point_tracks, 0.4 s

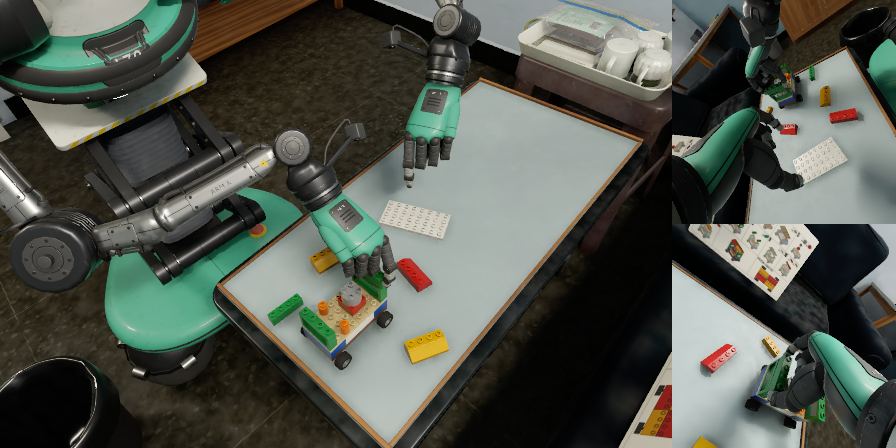R 49 68 702, 14 68 72, 69 46 -57, 38, tips 15 12 124, 16 84 125, 6 45 63, -10 43 56, -22 42 51. L 144 -106 789, 8 65 75, 42 -71 57, 53, tips 15 0 124, 15 -94 125, 6 -43 74, -10 -40 66, -21 -39 60. Camera 699, -8 -65 -76
0: (359.1, 212.8, 0.616)
1: (353.6, 257.9, 0.718)
2: (380.7, 277.0, 0.685)
3: (0.015, 0.012, 0.124)
4: (0.016, 0.084, 0.125)
5: (0.006, 0.045, 0.063)
6: (-0.010, 0.043, 0.056)
7: (-0.022, 0.042, 0.051)
10: (422.5, 103.2, 0.698)
11: (424.4, 149.1, 0.810)
12: (411.1, 175.7, 0.768)
13: (0.015, 0.000, 0.124)
14: (0.015, -0.094, 0.125)
15: (0.006, -0.043, 0.074)
16: (-0.010, -0.040, 0.066)
17: (-0.021, -0.039, 0.060)

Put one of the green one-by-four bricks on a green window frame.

0: (367.9, 221.3, 0.610)
1: (357.3, 261.7, 0.714)
2: (377.5, 277.9, 0.694)
3: (0.017, 0.043, 0.118)
4: (0.019, 0.050, 0.118)
7: (-0.021, 0.041, 0.051)
10: (422.7, 103.5, 0.698)
11: (424.6, 149.3, 0.809)
12: (411.3, 176.0, 0.768)
14: (0.015, -0.093, 0.125)
15: (0.006, -0.044, 0.073)
16: (-0.010, -0.040, 0.065)
17: (-0.021, -0.039, 0.059)
